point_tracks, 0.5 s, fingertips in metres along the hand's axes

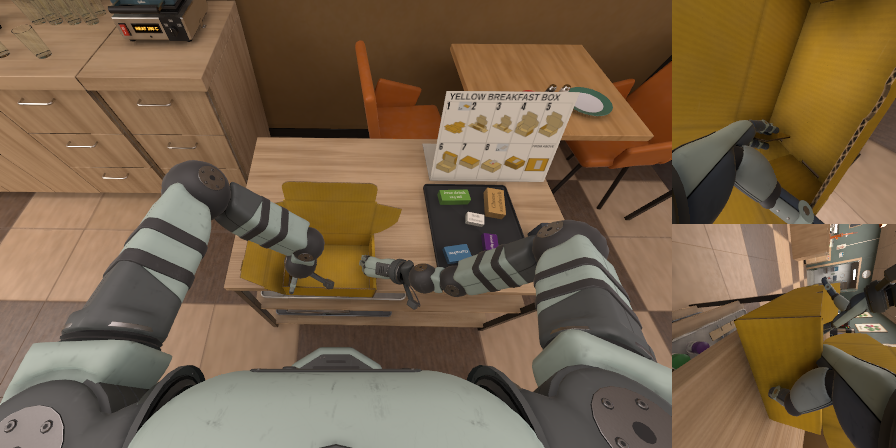R 108 125 833, -3 -6 100, -100 -7 -3, 3, tips 12 32 103, 16 47 103, 3 48 104, -11 49 102. L -116 141 794, -33 68 66, -8 68 -73, 81, tips 13 27 94, 18 -100 98, 5 -108 94, -14 -95 99. Base. Head 0 60. Camera 1553, 0 -50 -87
0: (378.0, 274.1, 0.713)
1: (374.6, 264.6, 0.833)
2: (366.9, 264.1, 0.832)
3 thumb: (0.012, 0.032, 0.103)
4 index: (0.016, 0.047, 0.103)
5 middle: (0.003, 0.048, 0.104)
6 ring: (-0.011, 0.049, 0.102)
10: (305.5, 246.2, 0.716)
11: (291.2, 286.9, 0.757)
12: (297.6, 258.7, 0.831)
13 thumb: (0.013, 0.027, 0.094)
14 index: (0.018, -0.100, 0.098)
15 middle: (0.005, -0.108, 0.094)
16 ring: (-0.014, -0.095, 0.099)
base: (0.000, 0.000, 0.000)
head: (0.000, 1.046)

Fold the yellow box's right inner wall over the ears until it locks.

0: (378.4, 277.5, 0.724)
1: (374.5, 266.2, 0.844)
2: (368.0, 265.9, 0.843)
3 thumb: (0.019, 0.068, 0.078)
4 index: (0.017, 0.028, 0.093)
5 middle: (0.004, 0.039, 0.099)
6 ring: (-0.010, 0.043, 0.100)
10: (291.4, 243.1, 0.705)
11: (287.8, 286.1, 0.751)
12: (297.0, 258.0, 0.824)
13 thumb: (0.013, 0.030, 0.090)
14 index: (0.018, -0.108, 0.091)
15 middle: (0.003, -0.110, 0.091)
16 ring: (-0.009, -0.114, 0.084)
